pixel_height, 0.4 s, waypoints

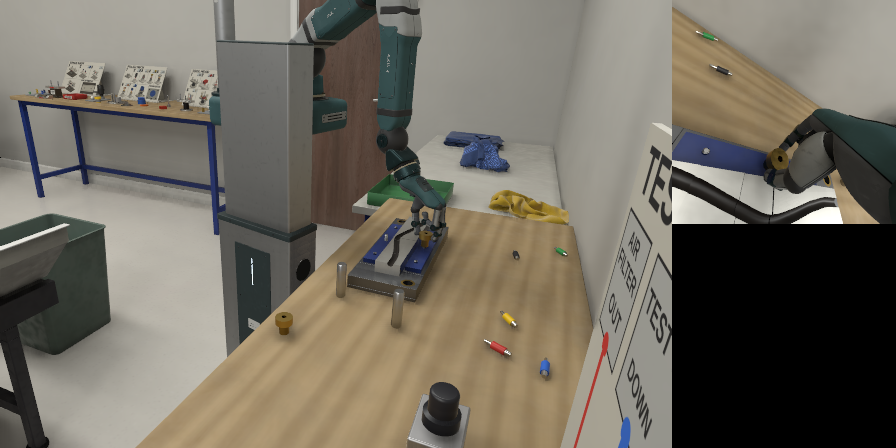R 229 412 1017, 0 100 0, 69 0 -73, 20, tips 17 22 124, 15 70 126, 7 45 70. Base. Camera 490, 1 36 93, 100 -4 0

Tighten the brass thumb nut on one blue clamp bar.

R425232078500500500487t481510500i518491499m500500499 B500500500
